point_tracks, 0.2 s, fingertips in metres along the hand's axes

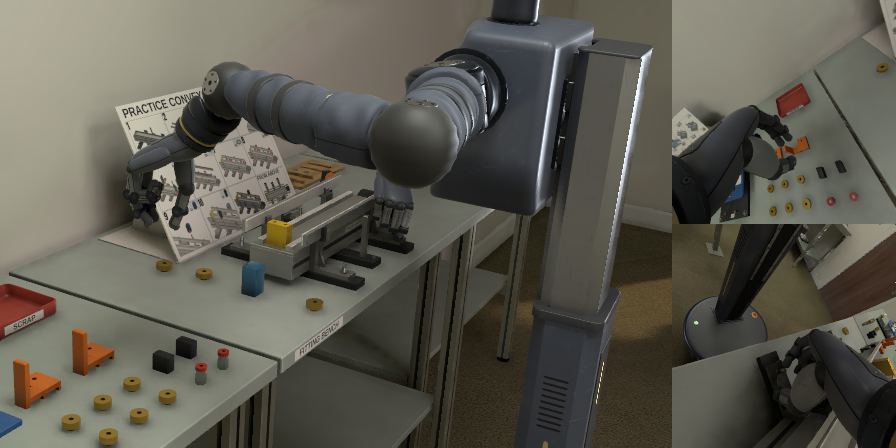R 113 24 1926, -16 91 38, 17 40 -90, 3, tips 17 33 107, 19 58 108, 6 45 67, -10 42 59, -21 41 53. L -240 -10 1357, -7 94 34, 94 18 -30, 21, tips 15 -28 125, 24 -65 125, 6 -64 125, -10 -40 66, -21 -39 60. Base. Camera 684, 7 -94 -33
0: (404.1, 178.6, 1.881)
1: (391.3, 233.0, 1.937)
2: (393.9, 237.9, 1.916)
3 thumb: (0.017, 0.033, 0.107)
4 index: (0.019, 0.058, 0.108)
5 middle: (0.006, 0.045, 0.067)
6 ring: (-0.010, 0.042, 0.059)
7 little: (-0.021, 0.041, 0.053)
10: (162.4, 131.8, 1.317)
11: (174.6, 218.7, 1.351)
12: (148.2, 213.4, 1.363)
13 thumb: (0.015, -0.028, 0.125)
14 index: (0.024, -0.065, 0.125)
15 middle: (0.006, -0.064, 0.125)
16 ring: (-0.010, -0.040, 0.066)
17 little: (-0.021, -0.039, 0.060)
base: (0.000, 0.000, 0.000)

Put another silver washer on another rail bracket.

0: (403.9, 180.7, 1.882)
1: (391.2, 235.3, 1.936)
2: (393.5, 239.5, 1.918)
3 thumb: (0.017, 0.036, 0.105)
4 index: (0.019, 0.053, 0.106)
6 ring: (-0.010, 0.042, 0.058)
10: (162.5, 131.7, 1.317)
11: (174.6, 218.7, 1.351)
12: (148.3, 213.5, 1.363)
14 index: (0.023, -0.064, 0.125)
16 ring: (-0.010, -0.041, 0.066)
